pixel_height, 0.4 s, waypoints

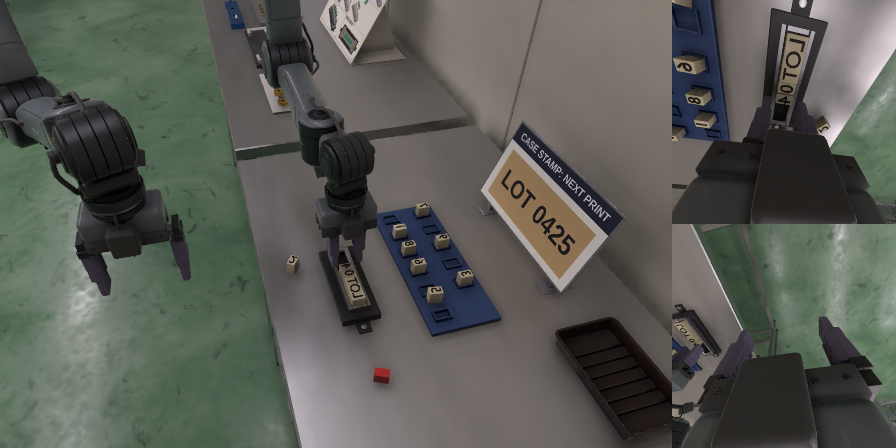R -259 505 460, 0 100 0, -97 0 -26, 94. L 16 646 636, 0 100 -1, -96 0 -27, 34. Base. Camera 712, 0 67 74, 100 0 0

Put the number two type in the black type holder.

R144274207 L344253068500505500500
